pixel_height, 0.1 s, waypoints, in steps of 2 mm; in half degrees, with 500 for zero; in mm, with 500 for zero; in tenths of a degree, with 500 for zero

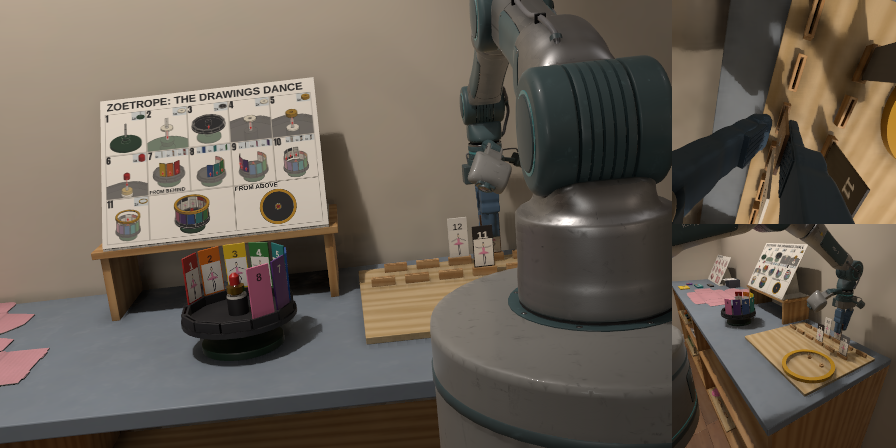R 261 398 1458, 0 100 0, 0 0 -100, 15. Base. Camera 1213, -3 23 97, 99 11 0

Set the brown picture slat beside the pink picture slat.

R490231406499501500500 B501501500
